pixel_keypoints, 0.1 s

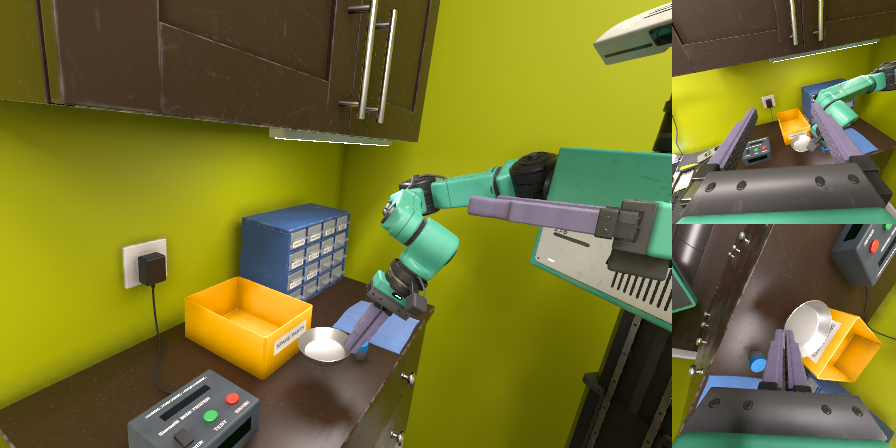R 30 215 603, -56 79 23, -83 -55 -10, 3. L 167 -19 349, -75 -17 63, 65 -7 76, 80. Camera 1300, 10 -96 -26

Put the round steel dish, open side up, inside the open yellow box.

R547565494511645498504637499 L813502500
